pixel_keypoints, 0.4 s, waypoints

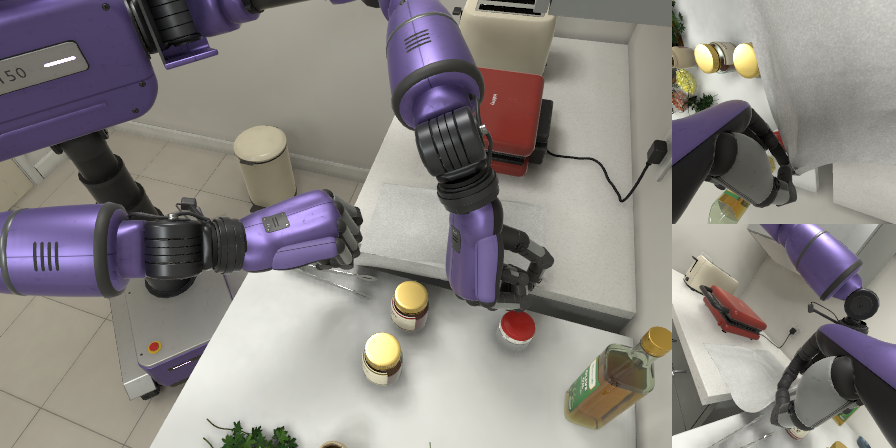R 18 48 900, 52 39 76, 78 -57 -24, 0, tips 29 70 196, 33 90 198, 12 79 110, -18 75 98, -39 73 89. L 357 108 822, 88 36 31, 45 -86 -26, 0, tips 27 -69 196, 32 -92 198, 12 -79 110, -18 -75 98, -39 -73 89. Camera 1754, -7 -63 -78

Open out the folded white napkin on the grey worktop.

R477457525511494520518485519t501510496i502490495m500500500r500501500l501500500 L645503547701534532695547534t503488495i502511495m500501500r499499500l501499500
